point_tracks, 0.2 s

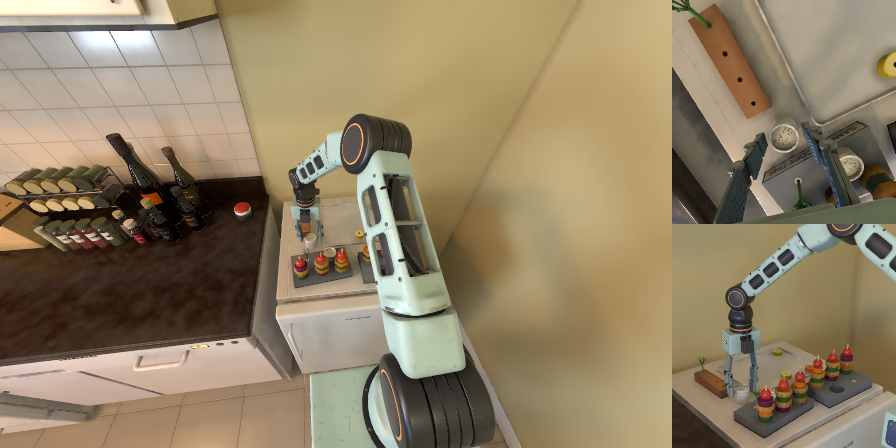R -101 51 882, 0 70 72, 100 5 -4, 60. Base. Camera 718, 0 -70 -72
0: (306.6, 213.8, 0.796)
1: (299.3, 235.5, 0.884)
2: (319.5, 236.5, 0.880)
base: (0.000, 0.000, 0.000)

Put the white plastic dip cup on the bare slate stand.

0: (306.6, 213.7, 0.795)
1: (302.1, 235.5, 0.883)
2: (316.6, 236.2, 0.880)
